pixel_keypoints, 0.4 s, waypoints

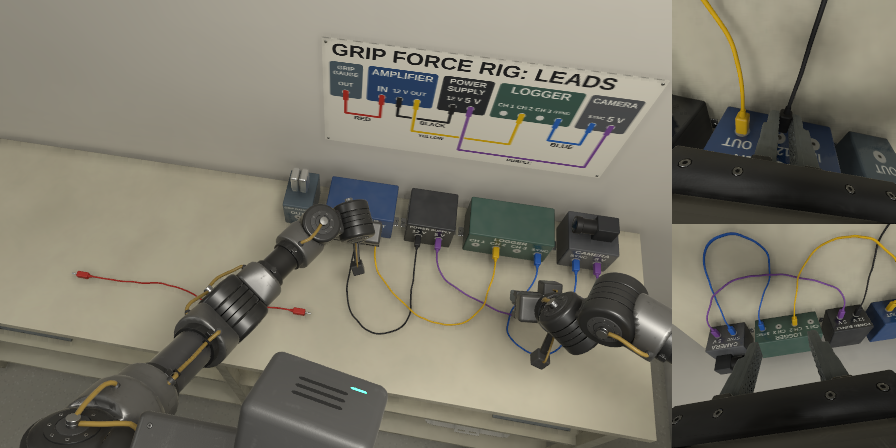R 371 139 1088, 4 -6 100, -100 -6 4, 55. L 47 33 1330, 6 18 98, -98 -15 9, 13. Base. Camera 1235, -1 -47 -88

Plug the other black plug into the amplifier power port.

R714628500 L518503502514516502525518502 B500500500
